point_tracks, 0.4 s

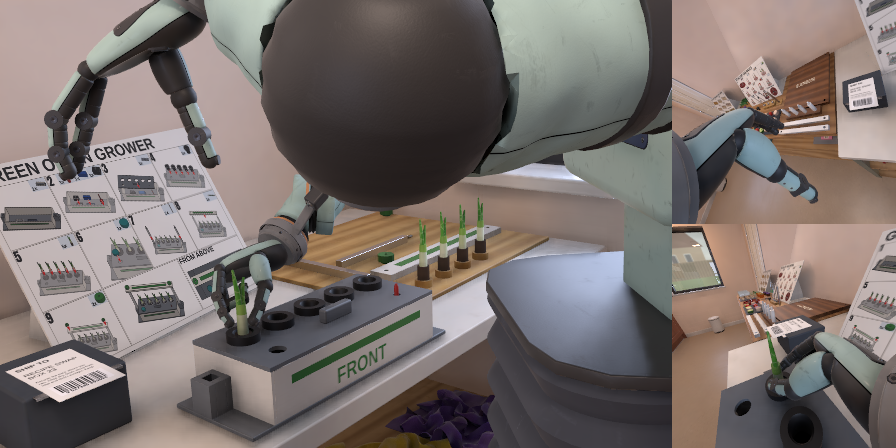R -108 108 896, 10 77 -62, -99 6 -9, 7, tips 13 27 105, 13 54 105, 5 38 52. L -142 -48 566, 5 97 25, 100 -5 2, 81, tips 13 10 103, 18 -89 104, 3 -90 105. Base. Camera 421, -5 -97 -25
0: (238.5, 235.3, 0.971)
1: (252.5, 316.2, 0.897)
2: (229.2, 317.8, 0.895)
3: (0.013, 0.027, 0.105)
4: (0.013, 0.054, 0.105)
5: (0.005, 0.038, 0.052)
10: (120.2, -14.8, 0.536)
11: (208.5, 153.8, 0.567)
12: (69.7, 161.0, 0.565)
13: (0.013, 0.010, 0.103)
14: (0.018, -0.089, 0.104)
15: (0.003, -0.090, 0.105)
base: (0.000, 0.000, 0.000)

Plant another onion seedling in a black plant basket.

0: (238.6, 233.9, 0.972)
1: (255.5, 314.5, 0.898)
2: (226.3, 316.4, 0.895)
3: (0.013, 0.021, 0.104)
4: (0.013, 0.057, 0.105)
5: (0.005, 0.037, 0.061)
10: (120.4, -14.9, 0.536)
11: (208.5, 153.8, 0.567)
12: (69.8, 160.8, 0.565)
